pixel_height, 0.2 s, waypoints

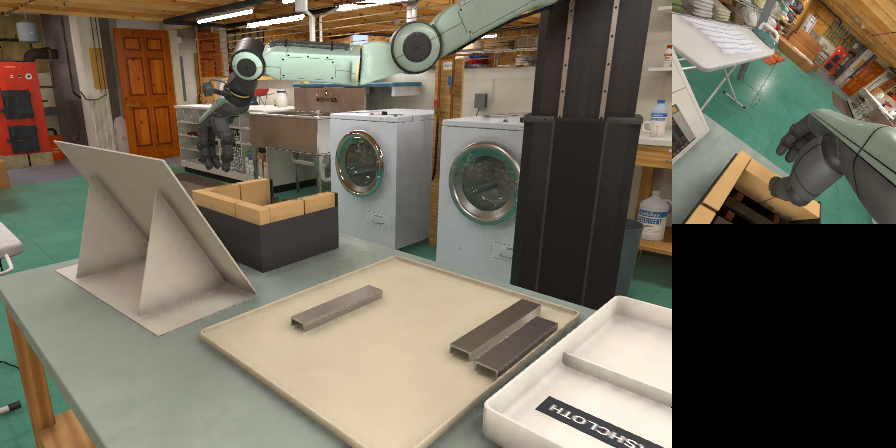R -280 184 1160, -1 100 1, -69 -1 72, 35, tips 20 29 148, 31 83 150, 8 83 150, -13 48 79. Base. Camera 370, 0 28 96, 100 2 0

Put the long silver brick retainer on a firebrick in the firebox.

R217154205500500500501t500499500i500501499m500500500r500500500 B500500500
